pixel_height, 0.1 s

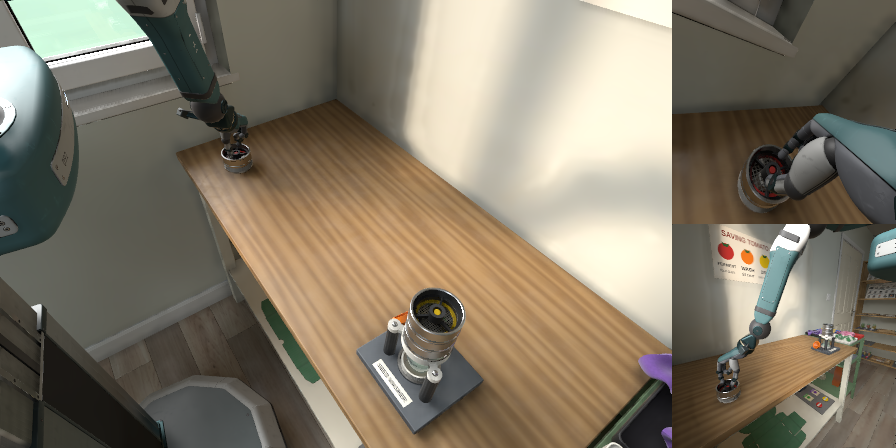R -280 650 921, -15 98 8, 39 -2 92, 15, tips 15 25 124, 16 68 125, 7 43 73. Camera 718, 0 72 69, 100 0 0

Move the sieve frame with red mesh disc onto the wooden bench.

R234145070498493495501t500500500i500500500m500500500
